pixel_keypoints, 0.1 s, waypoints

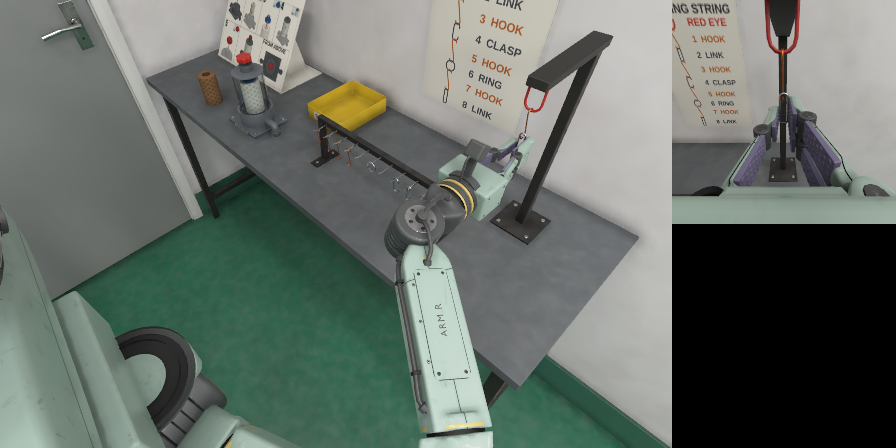R 289 -118 647, 75 -52 41, 66 54 -52, 11. Base. Camera 738, -5 -66 -75

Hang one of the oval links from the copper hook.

R632446505668387503684398507 B501500500
